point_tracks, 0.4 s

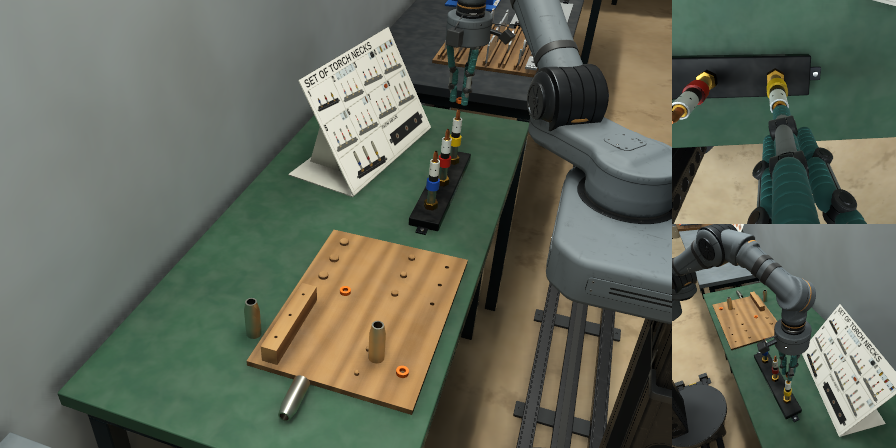R 299 -304 1627, 0 82 58, -36 -54 76, 20. Base. Camera 892, 0 -82 -58
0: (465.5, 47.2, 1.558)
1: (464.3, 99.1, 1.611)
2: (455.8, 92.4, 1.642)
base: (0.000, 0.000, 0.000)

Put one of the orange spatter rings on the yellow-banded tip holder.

0: (463.7, 55.7, 1.566)
1: (460.3, 105.2, 1.628)
2: (456.2, 101.8, 1.643)
